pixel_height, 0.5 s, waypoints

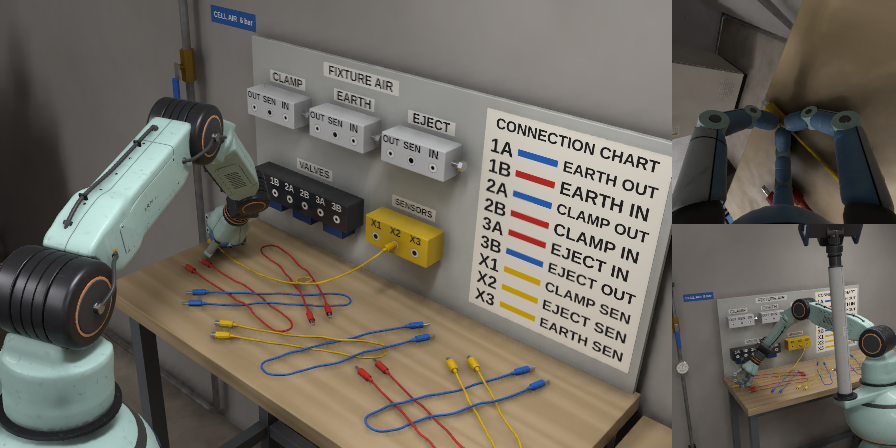R -275 872 1580, -40 77 49, 49 64 -60, 8, tips 0 -15 132, 9 4 133, -10 4 132. Base. Camera 880, 0 46 89, 100 0 0

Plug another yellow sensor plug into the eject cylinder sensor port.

R215243009500500500492t500504498i495498496m505499497 B500500500
